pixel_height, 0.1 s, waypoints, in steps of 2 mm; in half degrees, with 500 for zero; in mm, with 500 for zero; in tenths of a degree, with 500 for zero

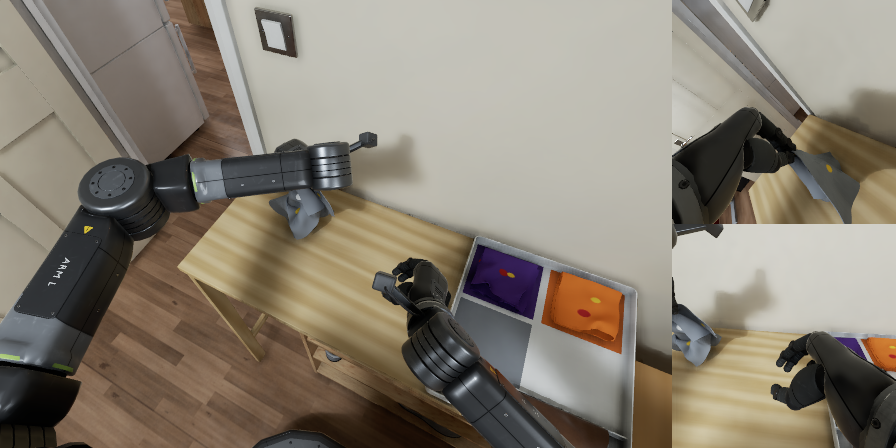R 75 606 301, -44 81 39, 63 -3 77, 26, tips 15 26 124, 24 67 125, 6 67 126, -10 40 66, -21 39 59. L -109 576 543, -16 97 21, 57 26 -78, 0, tips 15 -39 126, 25 -49 125, 6 -51 127, -10 -43 56, -22 -42 51. Base. Camera 1613, -4 81 58, 100 5 0

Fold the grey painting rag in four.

R392283505505511508499t500501501i500500500m500500500r500500501l500500501 L301174528500500500501t501481493i497507497m499509496r500500500l501502501 B500500500
